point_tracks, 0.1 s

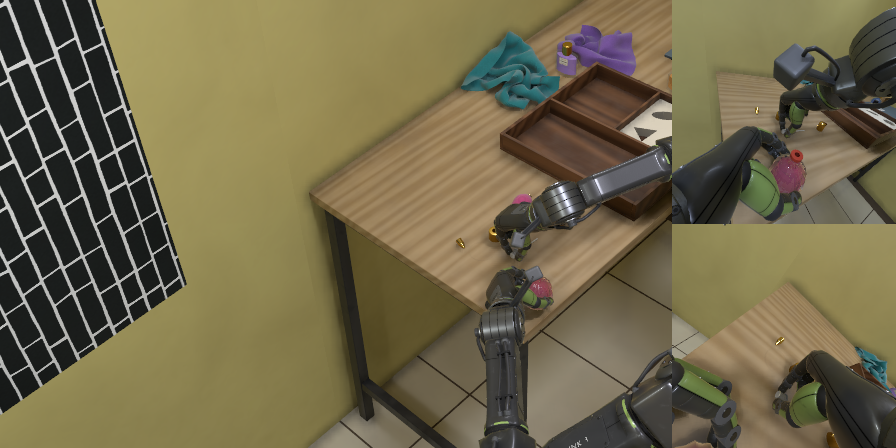R 348 56 2007, 15 68 72, -67 -46 58, 0, tips 15 37 124, 16 60 125, 7 45 64, -10 42 58, -22 41 52. L 369 123 1908, 73 9 68, 53 54 -65, 49, tips 15 -14 124, 24 -77 125, 6 -80 125, -10 -43 56, -22 -42 51. Base. Camera 1484, -12 -71 -69
0: (511.8, 209.1, 1.921)
1: (517.6, 254.2, 2.001)
2: (509.5, 249.2, 2.013)
3: (0.015, 0.037, 0.124)
4: (0.016, 0.060, 0.125)
5: (0.007, 0.045, 0.064)
6: (-0.010, 0.042, 0.058)
7: (-0.022, 0.041, 0.052)
10: (493.7, 286.2, 1.827)
11: (546.8, 300.4, 1.886)
12: (522.2, 278.5, 1.931)
13: (0.015, -0.014, 0.124)
14: (0.024, -0.077, 0.125)
15: (0.006, -0.080, 0.125)
16: (-0.010, -0.043, 0.056)
17: (-0.022, -0.042, 0.051)
base: (0.000, 0.000, 0.000)

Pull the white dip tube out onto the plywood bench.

0: (511.6, 209.8, 1.923)
1: (517.5, 254.9, 2.003)
2: (509.4, 249.9, 2.015)
3: (0.016, 0.044, 0.122)
4: (0.017, 0.052, 0.123)
6: (-0.011, 0.041, 0.057)
7: (-0.021, 0.041, 0.052)
10: (493.7, 286.1, 1.827)
11: (544.0, 298.0, 1.890)
12: (524.7, 280.8, 1.926)
13: (0.017, -0.042, 0.118)
14: (0.022, -0.064, 0.123)
15: (0.006, -0.066, 0.122)
17: (-0.021, -0.041, 0.052)
